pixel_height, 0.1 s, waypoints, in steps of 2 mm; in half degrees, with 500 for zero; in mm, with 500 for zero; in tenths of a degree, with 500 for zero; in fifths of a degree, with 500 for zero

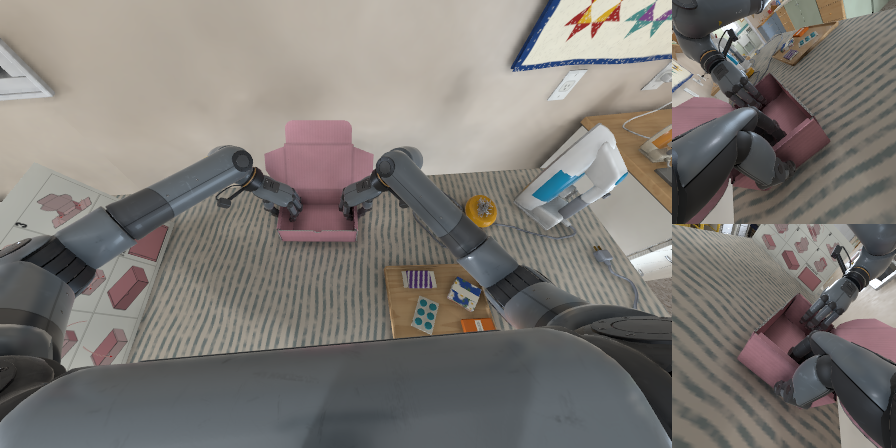R 57 617 401, 0 100 1, -100 0 -6, 4, tips 17 38 122, 25 59 125, 6 58 124, -14 58 121. L -152 611 395, 0 100 0, -100 0 7, 18, tips 17 -33 122, 25 -68 125, 6 -68 124, -14 -65 121. Base. Head -5 59. Camera 1552, 0 86 51, 100 0 0

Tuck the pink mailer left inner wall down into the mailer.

R354214468500501500496t500499500i500501500m500501500r500501500 L283214471500500501486t502481493i499516496m500506498r500503499 B500500500 E500499
